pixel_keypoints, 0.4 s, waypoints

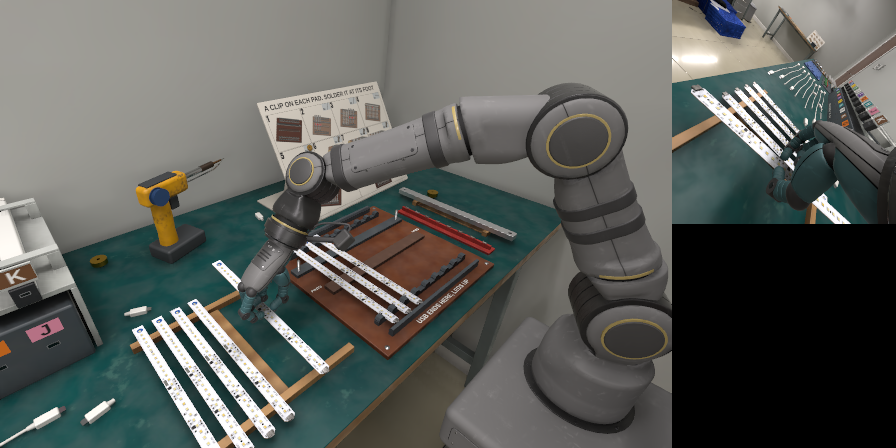R -105 136 546, -3 85 52, -73 34 -59, 5, tips 15 26 90, 16 50 92, 6 37 55. Base. Camera 450, 2 -85 -52

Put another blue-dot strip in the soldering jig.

R488482636493569618484577625t501504498i501496498m500500498 B500500500
